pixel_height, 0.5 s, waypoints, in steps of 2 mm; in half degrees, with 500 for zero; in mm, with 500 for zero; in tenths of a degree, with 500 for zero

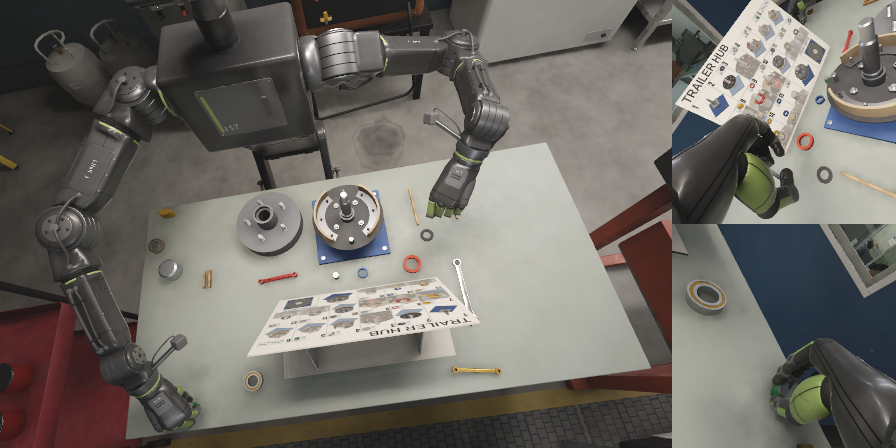R -453 892 -72, -9 99 -8, 61 -1 -79, 11, tips 15 32 125, 24 58 126, 6 57 126, -10 40 66, -22 40 59. L 157 745 360, 1 100 0, 54 0 84, 8, tips 18 -31 106, 18 -63 108, 7 -43 74, -10 -40 66, -22 -39 60. Base. Camera 1761, -10 91 40, 99 11 0

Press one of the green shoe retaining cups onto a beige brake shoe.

R190405434500500500489t501508498i499495499m500495498r500500497l501500497 L437205508500500500499t500500500i500501500m500500500r500500500l501500499 B500500500
